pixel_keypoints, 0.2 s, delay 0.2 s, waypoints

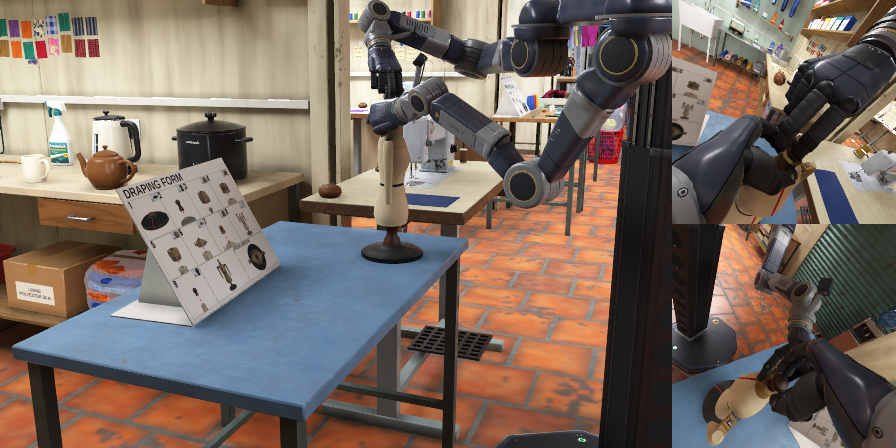R 135 -297 1744, 2 97 24, 18 23 -96, 36, tips 15 21 124, 24 72 125, 6 73 126, -10 41 65, -21 39 59. L 134 -252 1749, 22 19 96, 97 4 -23, 27, tips 15 -24 124, 24 -65 125, 7 -67 125, -10 -43 56, -22 -42 51. Base. Camera 520, -1 -97 -24

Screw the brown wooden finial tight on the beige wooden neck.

R554244500549318495558320505t500507501i500496500m500495500r500500500l500500500 L546320500559346501547346499t500478494i499510497m499513495r501501500l500500500 B500500500
